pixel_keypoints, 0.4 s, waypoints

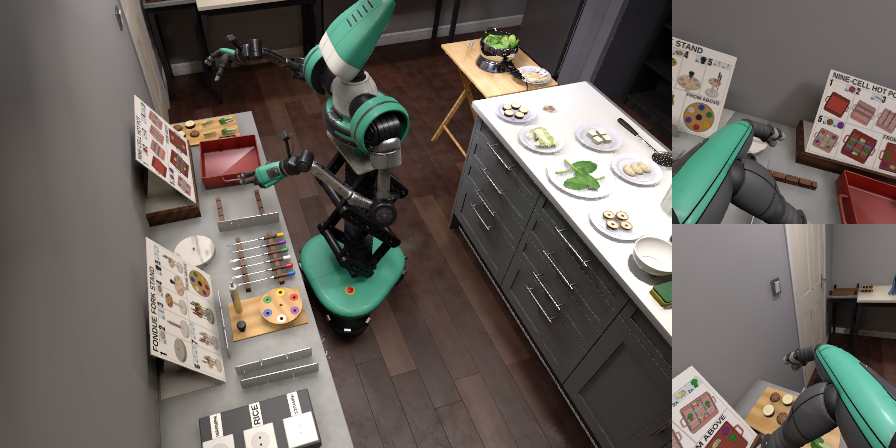R -494 -617 1965, -70 64 33, -43 -74 52, 96, tips 15 -12 123, 24 105 124, 6 106 125, -10 40 67, -21 39 59. L -291 -184 1754, -53 -4 85, 76 -46 46, 96, tips 15 12 123, 24 -105 124, 6 -106 125, -10 -40 67, -21 -39 59. Base. Camera 1435, 0 -67 -74

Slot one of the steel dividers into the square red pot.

R396236499381282499373258499t500500500i500500500m499500500r500500500l500500500 L432420500432412500405432500t500500500i500500500m500500500r500500500l500500500 B516592513
